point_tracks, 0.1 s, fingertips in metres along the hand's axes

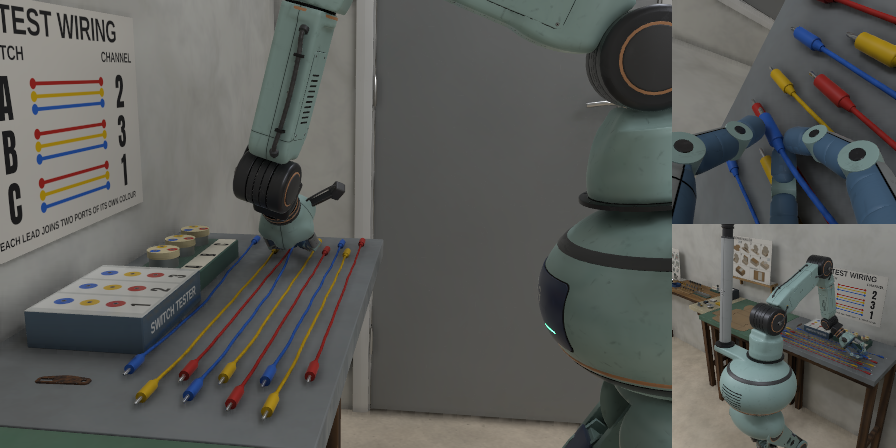R -65 26 1175, 11 34 94, -7 94 -33, 11, tips 0 -24 149, 7 4 147, -7 4 146. Base. Camera 308, 0 -98 -22
0: (284.1, 213.7, 1.063)
1: (297.7, 229.6, 1.180)
2: (296.1, 246.9, 1.170)
3 thumb: (0.000, -0.024, 0.149)
4 index: (0.007, 0.004, 0.147)
5 middle: (-0.007, 0.004, 0.146)
base: (0.000, 0.000, 0.000)

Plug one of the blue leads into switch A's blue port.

0: (284.2, 213.6, 1.063)
1: (297.6, 231.5, 1.179)
2: (296.3, 245.0, 1.171)
3 thumb: (0.000, -0.014, 0.147)
